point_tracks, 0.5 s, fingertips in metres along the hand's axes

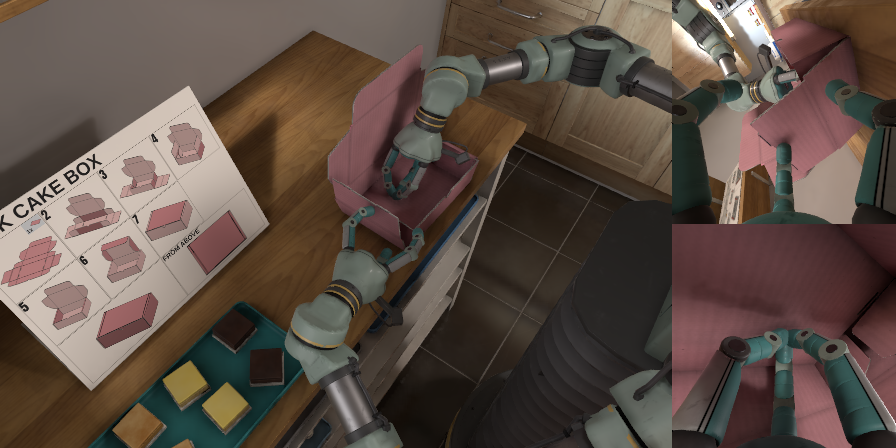R 127 -66 1086, -31 80 51, -62 24 -75, 0, tips 0 -2 145, 3 7 147, -7 4 147. L 92 19 913, 51 -59 63, -7 70 71, 86, tips 0 51 147, 44 -25 147, -45 -26 147. Base. Camera 1686, 1 -62 -78
0: (420.0, 138.7, 1.025)
1: (399.7, 189.8, 1.094)
2: (394.5, 191.7, 1.079)
3 thumb: (0.000, -0.002, 0.145)
4 index: (0.003, 0.007, 0.147)
5 middle: (-0.007, 0.004, 0.147)
10: (354.9, 279.8, 0.838)
11: (384.7, 254.2, 0.951)
12: (393.5, 211.7, 0.875)
13 thumb: (0.000, 0.051, 0.147)
14 index: (0.044, -0.025, 0.147)
15 middle: (-0.045, -0.026, 0.147)
base: (0.000, 0.000, 0.000)

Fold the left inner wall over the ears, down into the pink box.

0: (419.1, 141.7, 1.030)
1: (403.5, 190.8, 1.111)
2: (389.6, 196.1, 1.071)
3 thumb: (0.000, 0.020, 0.130)
4 index: (-0.025, -0.015, 0.120)
5 middle: (0.022, -0.012, 0.122)
10: (332.0, 269.3, 0.853)
11: (375.5, 251.7, 0.957)
12: (384.6, 210.1, 0.879)
14 index: (0.044, -0.025, 0.146)
15 middle: (-0.045, -0.026, 0.146)
